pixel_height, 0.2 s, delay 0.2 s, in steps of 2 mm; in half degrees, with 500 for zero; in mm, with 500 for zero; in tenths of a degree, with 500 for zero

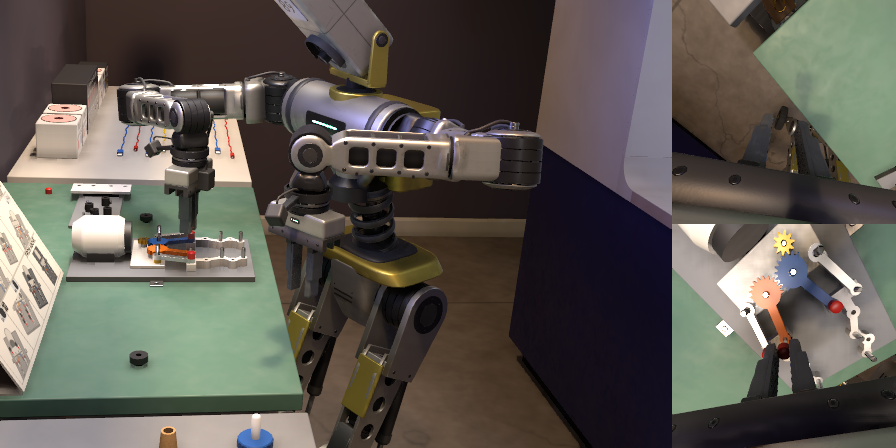R -238 558 1534, -1 100 1, 26 -1 96, 14. L -13 516 1192, 0 100 0, -74 0 68, 26. Base. Camera 1547, 2 33 94, 100 -7 0

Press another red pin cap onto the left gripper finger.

R191236483500500499492 L301283516 B500500500
